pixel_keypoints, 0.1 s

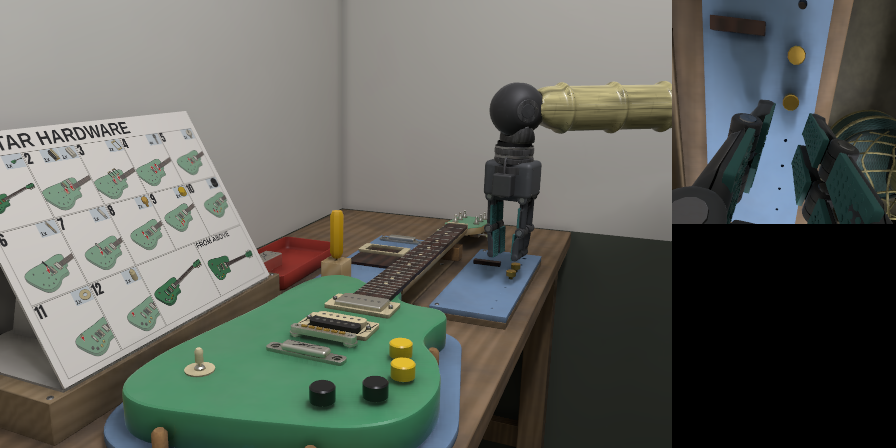R 295 37 1115, 0 97 24, 81 14 -57, 28. Base. Camera 379, 0 -97 -24

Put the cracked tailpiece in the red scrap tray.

R668411478651513480677519478 B500500500
